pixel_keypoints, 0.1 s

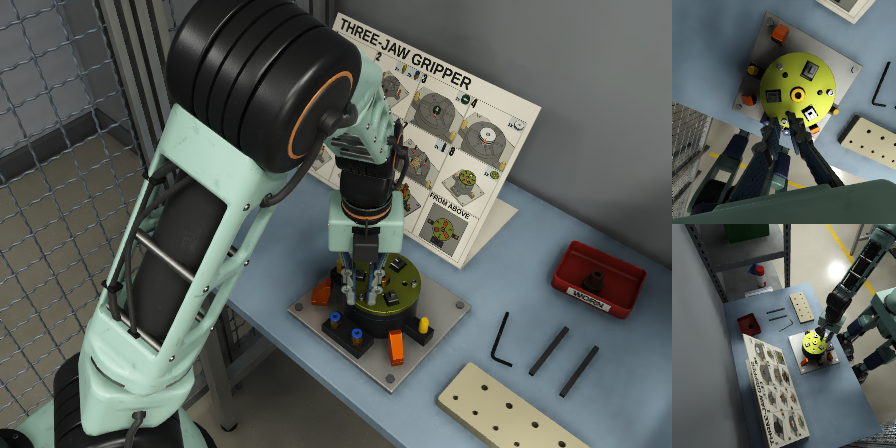R 38 98 938, 0 67 74, 100 2 -2, 16. Base. Camera 867, 1 -67 -74

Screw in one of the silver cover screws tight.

R527518500514604494536591507 B500500500
